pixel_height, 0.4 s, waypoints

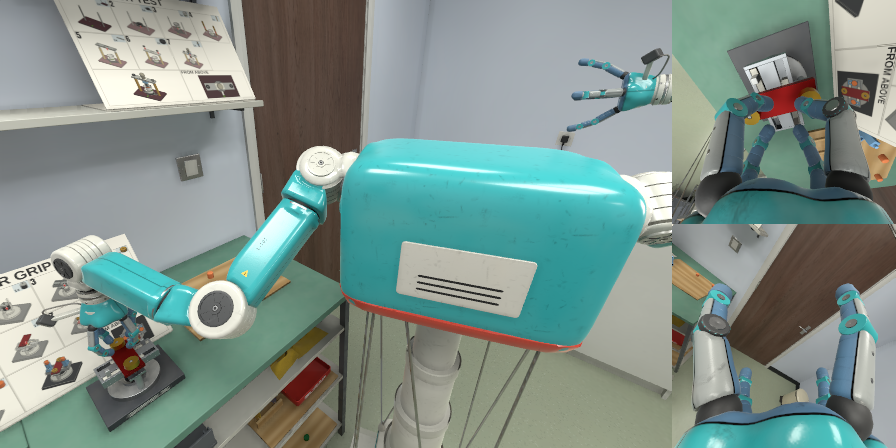R 575 49 781, -79 14 59, 61 8 79, 126, tips 0 -73 123, 72 0 123, 0 72 123, -72 0 123. L -466 528 476, 0 100 0, -98 0 19, 36, tips 0 25 123, 24 0 123, 0 -25 123, -24 0 123. Base. Camera 668, 0 45 89, 100 -1 0

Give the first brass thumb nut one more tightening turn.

R577095620 L113334139500424500501t500499500i499500500m500500500r500500499 B500500500
